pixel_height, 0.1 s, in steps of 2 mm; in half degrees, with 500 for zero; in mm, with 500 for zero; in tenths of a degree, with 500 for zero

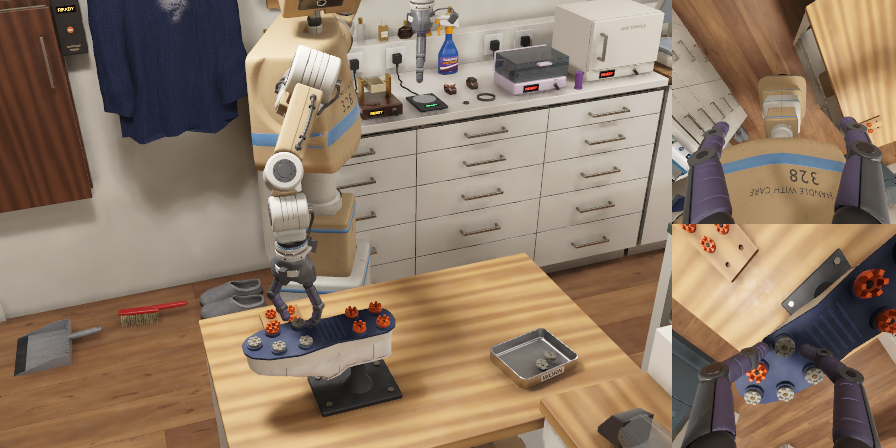R -113 893 1197, 0 100 0, 88 0 -48, 35, tips 0 -26 146, 0 26 146. L 186 611 1838, 0 100 0, -14 0 -99, 126, tips 0 75 146, 0 -74 147. Base. Camera 1880, -2 50 87, 100 4 0

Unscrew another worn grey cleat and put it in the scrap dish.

R297317493500500500498t500502500i500498500 L420066634 B500500500
